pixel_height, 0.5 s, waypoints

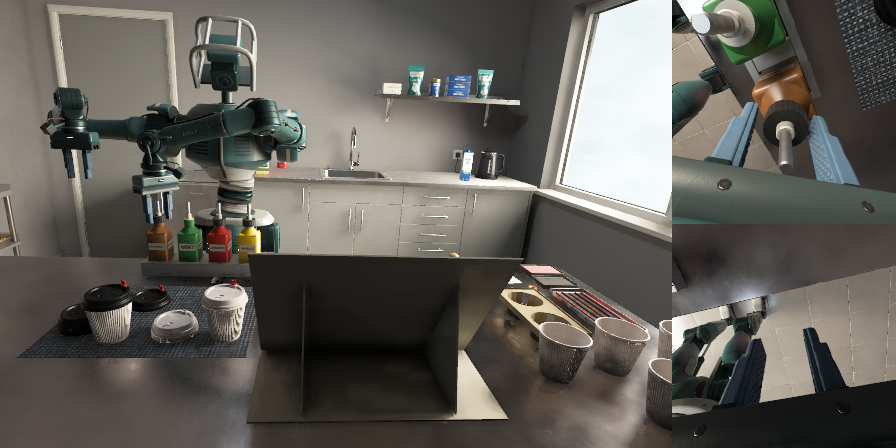R -739 205 1136, 0 100 0, -100 0 -7, 36. L -486 303 1065, 0 100 0, -55 0 -84, 47. Base. Camera 467, 1 27 96, 100 -5 0

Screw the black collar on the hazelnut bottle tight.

R079173262499501500500 L158216164500465500500 B500500500
